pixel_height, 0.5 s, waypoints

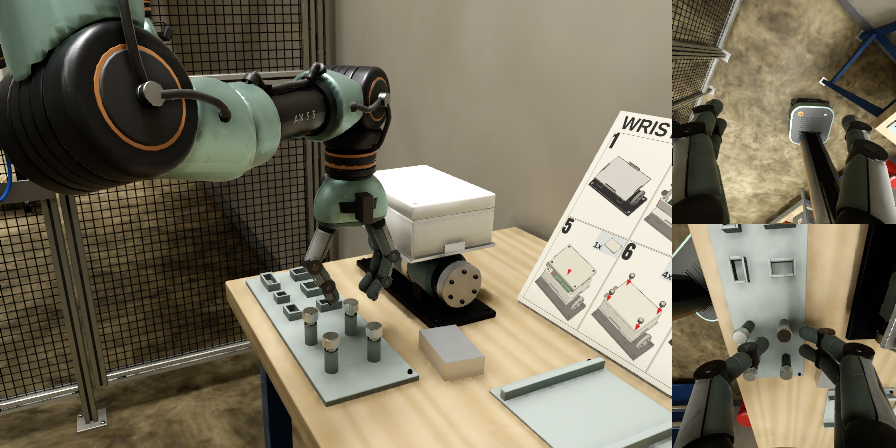R 15 317 634, 0 100 0, 92 0 40, 33, tips 0 -26 146, 12 24 147, -12 24 146. L -381 142 1144, 0 100 0, 82 0 -57, 126, tips 0 75 145, 12 -74 147, -12 -74 147. Base. Camera 384, 0 34 94, 100 1 0

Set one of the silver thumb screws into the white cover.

R349301045500500500501t500500500i500500500m500500500 L145095242500500500500 B500500500
